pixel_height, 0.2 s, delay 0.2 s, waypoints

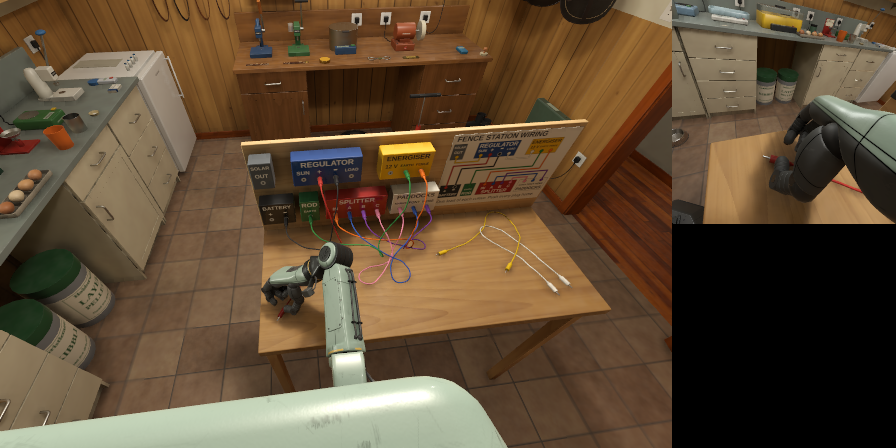R -162 820 406, -20 91 -36, -87 0 49, 12, tips 22 35 129, 23 78 130, 8 53 90, -13 48 80. Base. Head 83 48. Camera 847, 0 74 67, 100 0 0

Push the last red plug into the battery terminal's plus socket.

R280307023500499500500t500501500i501500500m500500500r500500500 B500500500
